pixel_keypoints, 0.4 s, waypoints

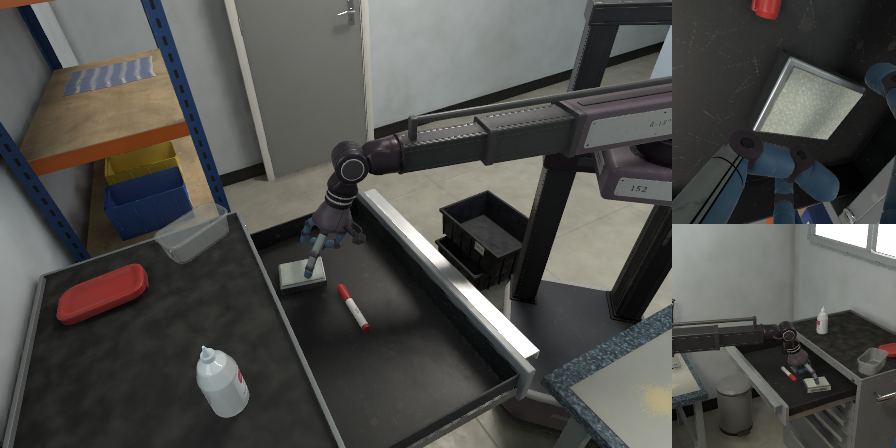R -34 76 929, -25 82 52, -96 -13 -25, 99, tips 0 28 100, 63 36 147, -62 36 147. Camera 695, -10 -77 -62

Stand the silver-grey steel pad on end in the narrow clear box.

R494488491508552500456547493t500500500i500500500m500500500
